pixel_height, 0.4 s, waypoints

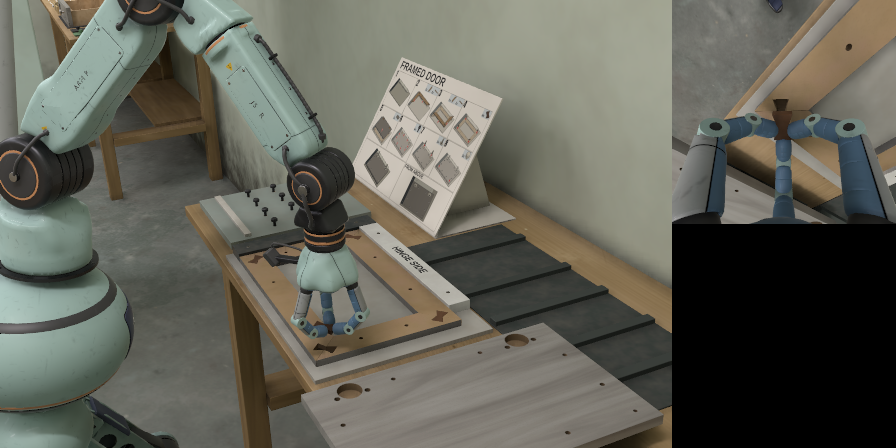R -44 665 1073, 0 100 2, 80 -1 60, 11, tips 0 -15 132, 11 6 132, -10 5 132. Base. Camera 699, -2 41 91, 100 5 0

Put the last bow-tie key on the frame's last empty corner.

R330336024500500500489t500503498i496497497m503498498 B500500500
